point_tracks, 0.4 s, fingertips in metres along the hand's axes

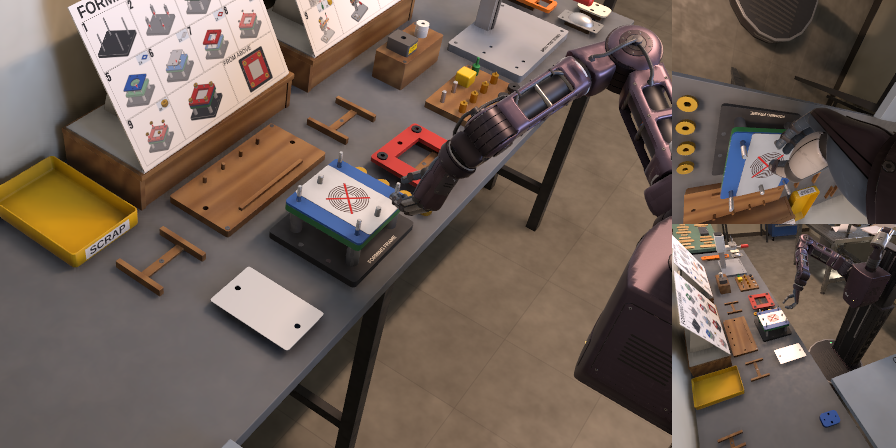R 118 -59 1434, -65 -9 76, -13 99 1, 16, tips 13 25 104, 17 54 105, 4 54 105, -11 54 102, -23 56 92. Base. Camera 1080, 11 -71 -69
0: (458.3, 192.8, 1.343)
1: (406.2, 177.6, 1.434)
2: (403.3, 198.8, 1.434)
3 thumb: (0.013, 0.025, 0.104)
4 index: (0.017, 0.054, 0.105)
5 middle: (0.004, 0.054, 0.105)
6 ring: (-0.011, 0.054, 0.102)
7 little: (-0.023, 0.056, 0.092)
base: (0.000, 0.000, 0.000)

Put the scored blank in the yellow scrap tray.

0: (471.9, 222.9, 1.390)
1: (409.4, 193.3, 1.440)
2: (409.8, 210.7, 1.461)
4 index: (0.017, 0.053, 0.105)
